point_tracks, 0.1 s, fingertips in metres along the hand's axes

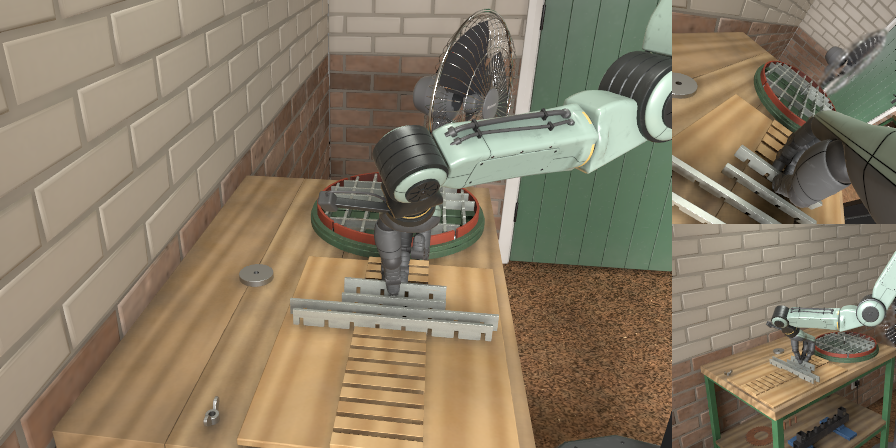R 86 84 902, 1 90 44, 17 -43 89, 0, tips 20 48 148, 30 67 150, 8 67 149, -13 52 67. Base. Camera 514, -1 -90 -44
0: (396.2, 206.0, 0.850)
1: (392.5, 283.5, 0.894)
2: (393.6, 276.5, 0.911)
3 thumb: (0.020, 0.048, 0.148)
4 index: (0.030, 0.067, 0.150)
5 middle: (0.008, 0.067, 0.149)
6 ring: (-0.013, 0.052, 0.067)
base: (0.000, 0.000, 0.000)

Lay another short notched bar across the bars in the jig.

0: (397.1, 197.2, 0.845)
1: (393.4, 275.6, 0.889)
2: (394.5, 268.7, 0.906)
3 thumb: (0.022, 0.064, 0.141)
4 index: (0.029, 0.059, 0.146)
5 middle: (0.007, 0.059, 0.146)
